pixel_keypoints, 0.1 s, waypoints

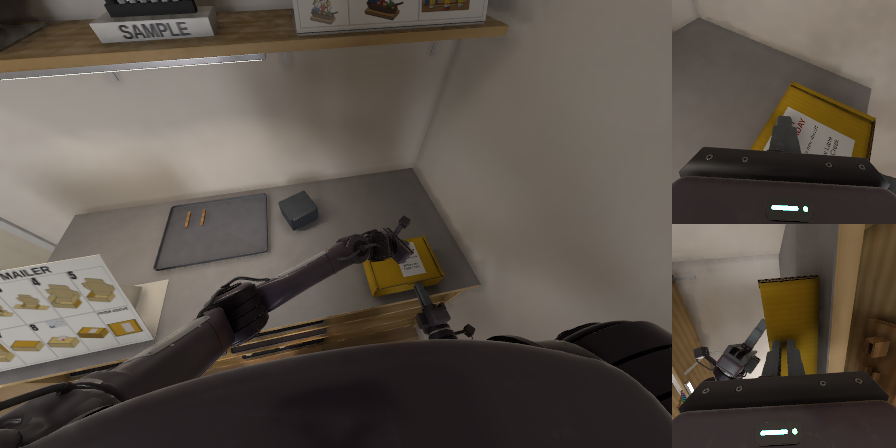R 263 203 710, -19 -73 65, 2 66 75, 8. L 234 69 760, 61 4 79, 58 67 -48, 0. Base. Head -9 54. Camera 1551, 0 -58 -81

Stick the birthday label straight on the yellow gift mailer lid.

R599653496583591493580599503 L553531506570532506565526506 B499500500 E499499
